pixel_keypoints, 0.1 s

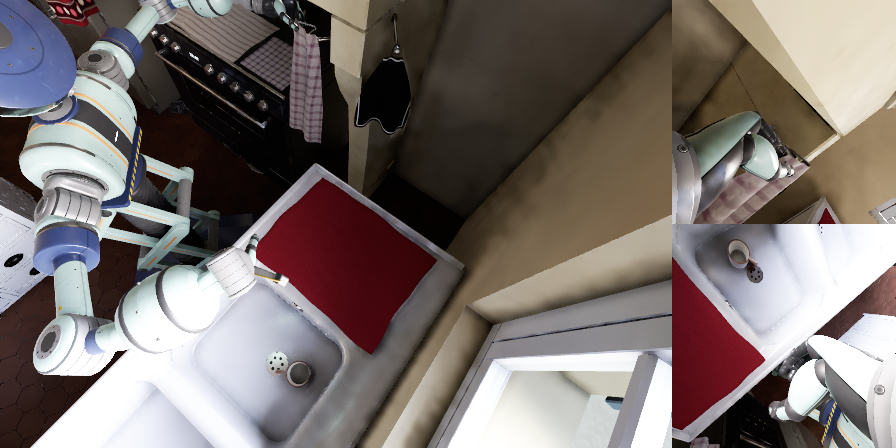R -196 54 718, 6 -52 85, -53 70 47, 42, tips 15 18 125, 21 76 126, 4 75 125, -12 76 122. L -113 -597 958, 47 87 -18, -88 42 -23, 0, tips 15 -38 125, 21 -51 126, 1 -50 126, -12 -48 122. Camera 1842, 4 -41 -91

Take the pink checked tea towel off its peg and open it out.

R411567570427495536416514537t500500500i500500500m500501500r500500500 L440159492451206490457203489t505465483i498520491m503511494r500500500
